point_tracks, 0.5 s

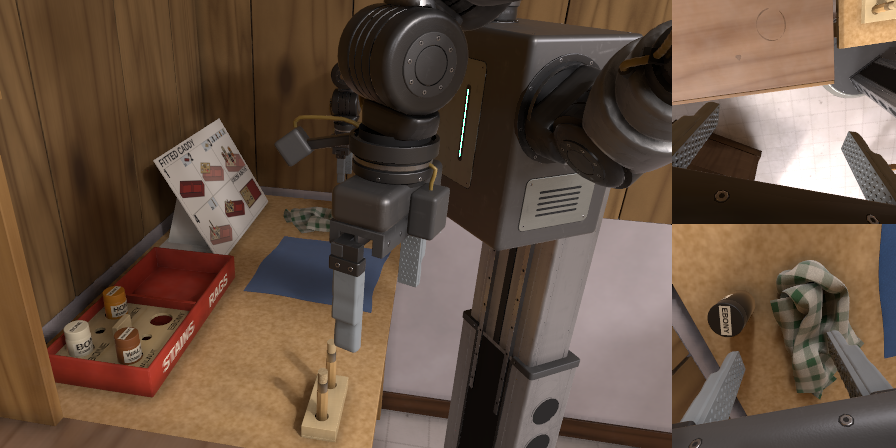R 25 -145 1580, -3 91 41, -26 39 -88, 75. L 41 68 483, -3 91 42, 52 -34 78, 110. Base. Camera 683, 3 -91 -42
0: (344.8, 132.6, 1.530)
1: (347.4, 168.1, 1.621)
2: (339.3, 178.2, 1.538)
10: (390.7, 171.5, 0.432)
11: (410.5, 269.4, 0.534)
12: (343.7, 336.6, 0.432)
base: (0.000, 0.000, 0.000)

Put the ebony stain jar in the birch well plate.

0: (354.7, 139.1, 1.592)
1: (355.0, 172.6, 1.685)
2: (350.6, 183.1, 1.600)
10: (390.4, 171.9, 0.433)
11: (410.3, 269.7, 0.534)
12: (343.7, 337.0, 0.432)
